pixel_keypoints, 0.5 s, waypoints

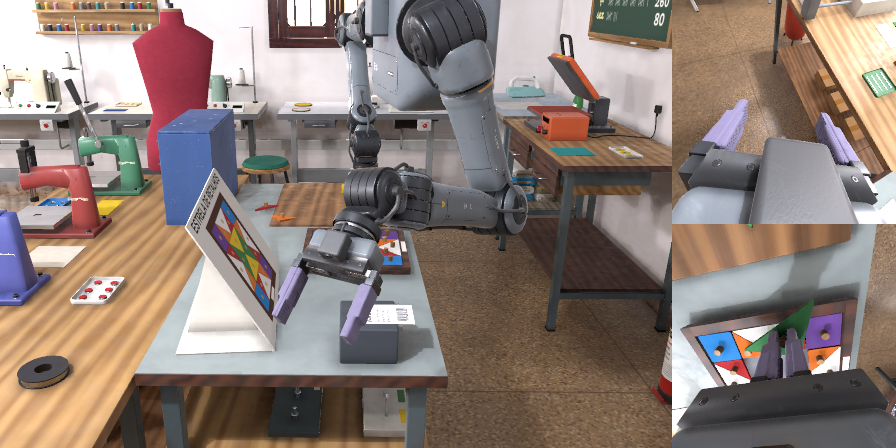R 83 -25 1756, 0 94 34, 100 0 -2, 11. L -27 127 802, -39 83 -40, -86 -17 48, 94. Base. Camera 1489, 0 -94 -34

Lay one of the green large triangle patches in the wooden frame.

R518440463515501467522502462 L513528500 B500500500
